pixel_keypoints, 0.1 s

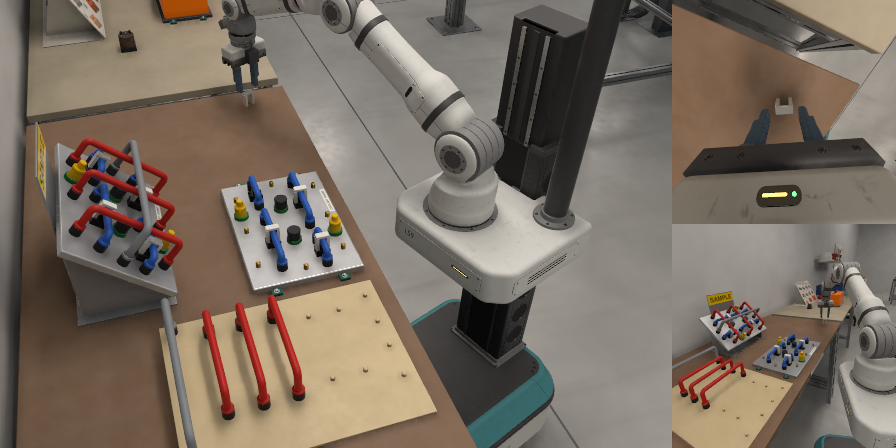R -241 -378 1884, 0 77 64, 72 -44 53, 41. Base. Camera 978, 0 -77 -64

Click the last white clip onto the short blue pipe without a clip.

R407231501
